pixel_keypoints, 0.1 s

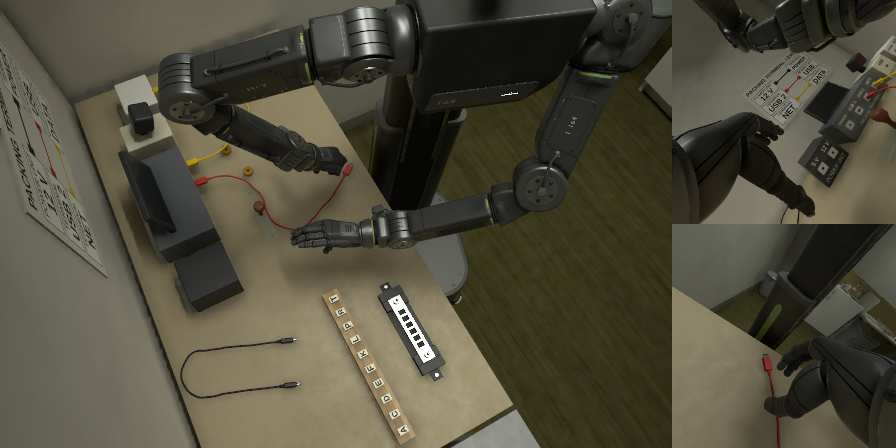R -24 -143 1296, -4 33 94, 93 -32 15, 37, tips 13 14 105, 20 64 105, 6 64 106, -8 34 56, -18 33 50. L -56 41 1142, -73 43 53, 68 39 62, 81, tips 13 10 103, 18 -89 104, 3 -90 105, -11 -90 102, -24 -88 86. Base. Camera 1198, 1 -42 -91

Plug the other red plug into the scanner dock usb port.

R494380506481417507506410504t500500500i500500500m500500500r500500500l500500499 L514491500t500500500i500500500m500500500 B500500500
